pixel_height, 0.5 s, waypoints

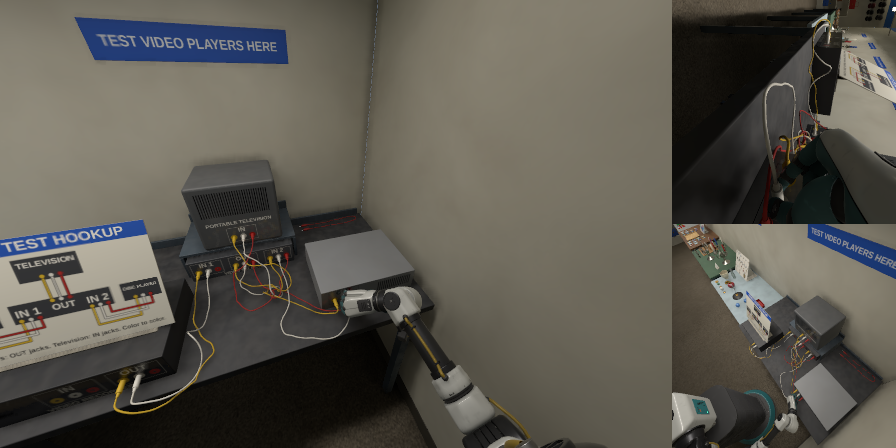R 41 642 485, -31 61 73, -92 -1 -38, 0, tips 16 37 124, 17 58 126, 7 45 63, -10 43 56, -22 42 51. Base. Head -21 32. Camera 688, 0 56 83, 100 -1 0

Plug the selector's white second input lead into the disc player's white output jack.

R345299046500500500500t500517494i502483493m500500500r500500500l500500500 B500500500
